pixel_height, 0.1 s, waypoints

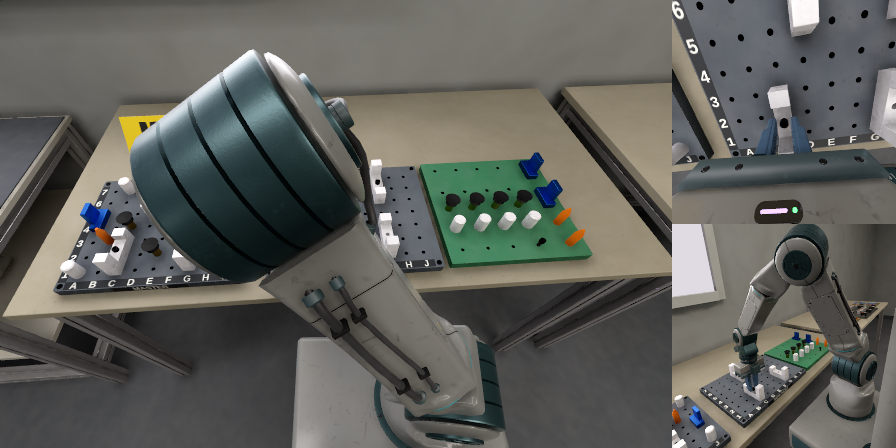R -40 581 389, -1 100 0, 100 1 0, 19. Base. Head -1 54. Camera 644, 0 81 58, 100 0 0

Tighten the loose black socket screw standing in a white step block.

R317233063501425500500 B500500500 E499500
